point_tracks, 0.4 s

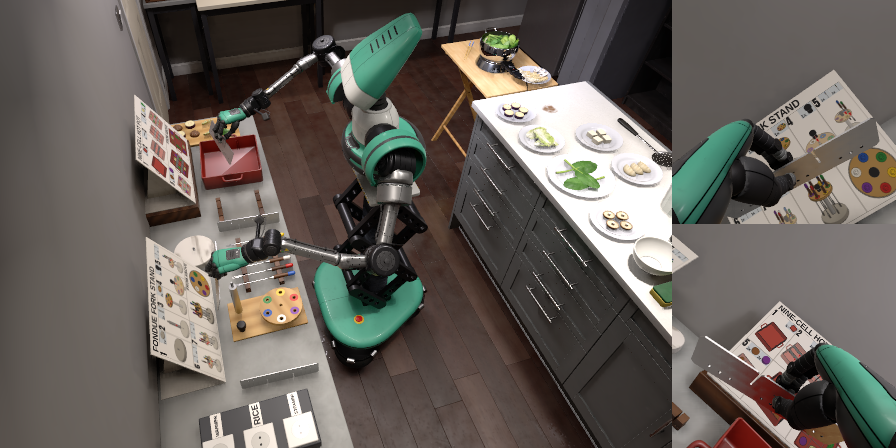R -449 -333 1924, -46 77 44, -72 -4 -69, 0, tips 15 41 124, 23 53 125, 5 53 125, -10 43 56, -22 42 51. L -359 146 1477, -43 61 67, 88 13 45, 0, tips 15 -40 124, 23 -52 125, 6 -52 125, -10 -42 57, -22 -41 51. Base. Camera 1435, 0 -67 -74
0: (231.8, 111.5, 1.871)
1: (222.9, 138.6, 1.931)
2: (218.4, 137.8, 1.917)
3: (0.015, 0.041, 0.124)
4: (0.023, 0.053, 0.125)
5: (0.005, 0.053, 0.125)
6: (-0.010, 0.043, 0.056)
7: (-0.022, 0.042, 0.051)
10: (227.2, 248.6, 1.397)
11: (219.4, 271.8, 1.482)
12: (212.8, 271.2, 1.473)
13: (0.015, -0.040, 0.124)
14: (0.023, -0.052, 0.125)
15: (0.006, -0.052, 0.125)
16: (-0.010, -0.042, 0.057)
17: (-0.022, -0.041, 0.051)
base: (0.000, 0.000, 0.000)

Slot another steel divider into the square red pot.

0: (231.9, 111.4, 1.871)
1: (223.1, 138.5, 1.931)
2: (218.4, 137.6, 1.917)
3: (0.017, 0.059, 0.116)
4: (0.021, 0.044, 0.122)
5: (0.006, 0.046, 0.121)
6: (-0.011, 0.043, 0.056)
10: (231.2, 224.7, 1.461)
11: (222.2, 246.9, 1.547)
12: (215.9, 245.7, 1.539)
13: (0.017, -0.060, 0.115)
14: (0.021, -0.043, 0.122)
15: (0.005, -0.044, 0.120)
16: (-0.011, -0.042, 0.057)
17: (-0.021, -0.041, 0.051)
